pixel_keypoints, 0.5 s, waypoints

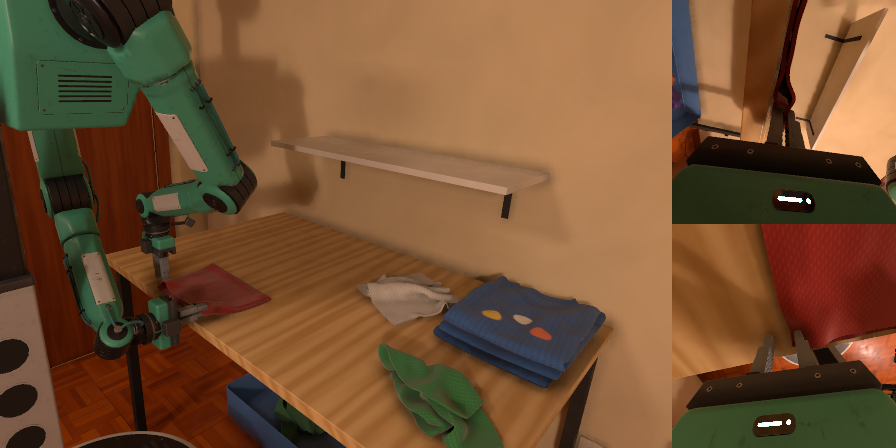R -493 145 1273, -1 96 29, 70 21 -69, 30. L -330 211 1104, 69 -17 70, 2 -97 -24, 5. Base. Camera 584, 4 -95 -32

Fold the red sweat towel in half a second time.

R322508494320567491332571500 L319650500366621501366631499 B500500500
